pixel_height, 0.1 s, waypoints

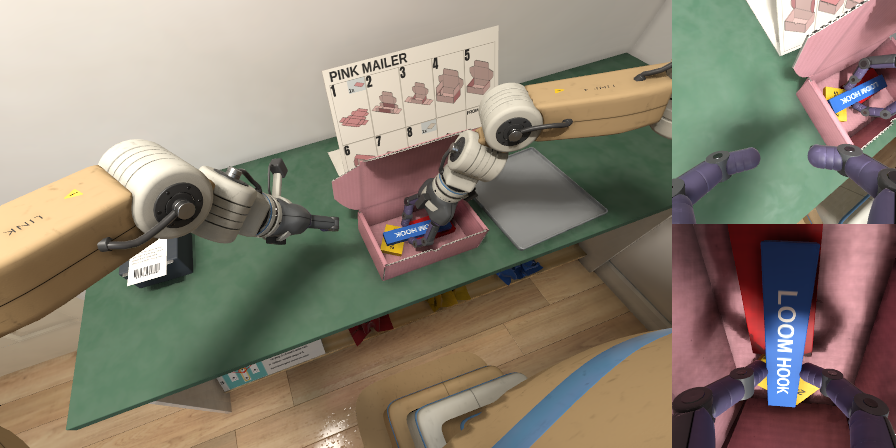R 120 575 364, -32 95 3, 25 12 -96, 26, tips 0 -22 146, 0 21 146. L -76 457 304, 31 85 42, 95 -26 -18, 36, tips 0 27 130, 0 -26 130. Base. Camera 610, -6 83 56, 100 7 0

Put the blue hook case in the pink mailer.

R409230035500500500515t500493500i500508501 L312227153500500500501t500500500i500501500 B500499500
